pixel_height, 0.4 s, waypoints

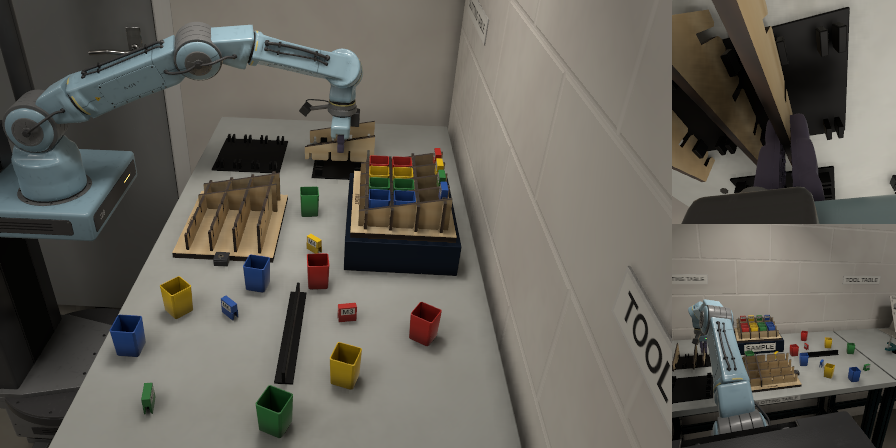R 27 671 1367, 0 100 0, -6 0 -100, 5. Base. Camera 731, 1 55 83, 100 -2 0

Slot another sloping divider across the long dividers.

R328132112500500500495 B500500500
